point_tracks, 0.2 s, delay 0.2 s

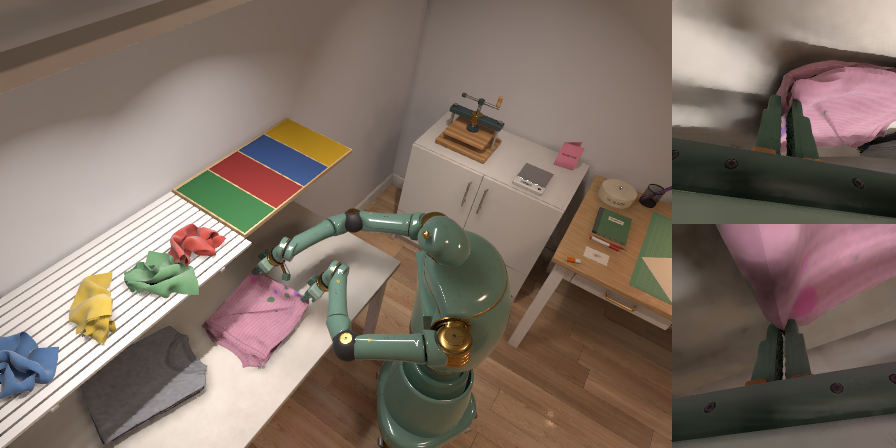R -312 183 1855, -65 44 62, -44 45 -78, 5. L -116 277 1783, -58 51 64, -45 45 -77, 7. Base. Camera 2302, 8 -71 -70
0: (272.6, 257.9, 1.781)
1: (256.8, 268.3, 1.865)
2: (253.2, 271.7, 1.845)
10: (322.2, 283.1, 1.707)
11: (302.2, 298.9, 1.772)
12: (305.9, 294.7, 1.793)
base: (0.000, 0.000, 0.000)

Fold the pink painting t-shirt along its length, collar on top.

0: (278.7, 250.1, 1.769)
1: (263.8, 258.3, 1.861)
2: (260.1, 261.6, 1.844)
10: (327.3, 277.2, 1.690)
11: (307.6, 290.4, 1.765)
12: (311.5, 286.2, 1.784)
